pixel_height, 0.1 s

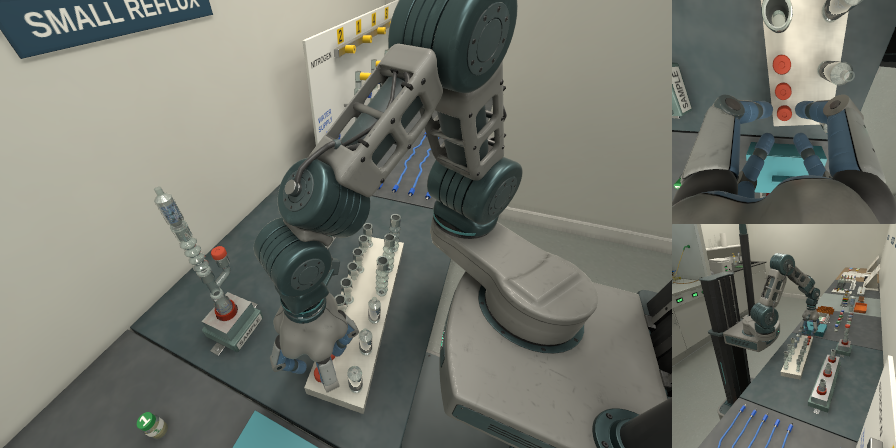R -68 513 238, 0 100 1, 40 1 -92, 47, tips 0 -33 158, 33 0 158, 0 33 158, -33 0 158. Base. Camera 604, -5 66 75, 100 7 0

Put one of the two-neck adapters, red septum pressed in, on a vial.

R318362078499497500500t500500500i500500500m500499500r500500500 B500500500
